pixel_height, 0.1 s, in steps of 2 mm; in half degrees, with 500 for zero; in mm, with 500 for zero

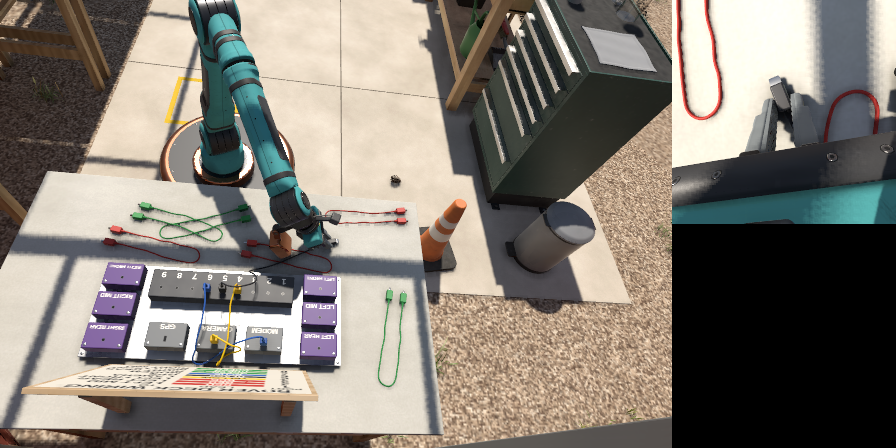R 124 1032 573, 52 85 7, 14 -1 -99, 17. Camera 1889, 12 85 52, 99 -14 0

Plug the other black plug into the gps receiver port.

R327240428500500501504
